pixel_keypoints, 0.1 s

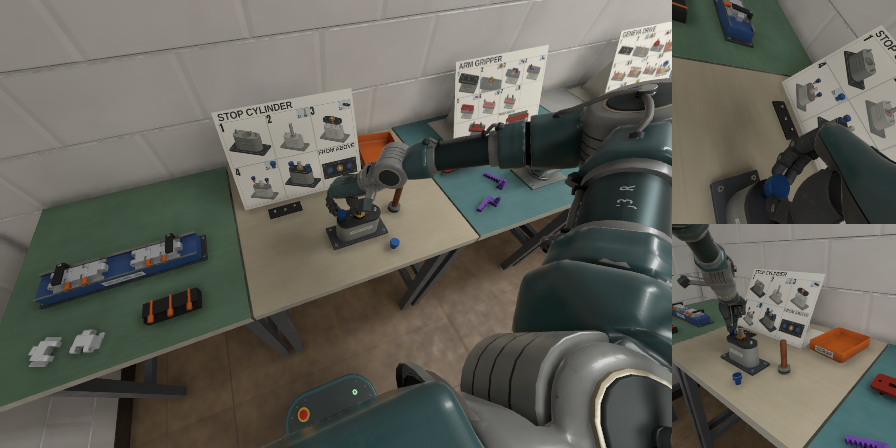R 18 -31 692, 1 58 82, -90 -35 26, 18, tips 15 30 124, 24 64 125, 6 62 125, -10 43 56, -22 42 51. Base. Head -20 55. Camera 670, 0 -57 -82

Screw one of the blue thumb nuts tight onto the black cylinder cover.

R506435503509485503502479501t502517495i499494498m500492497r500500500l500499501 B500500500
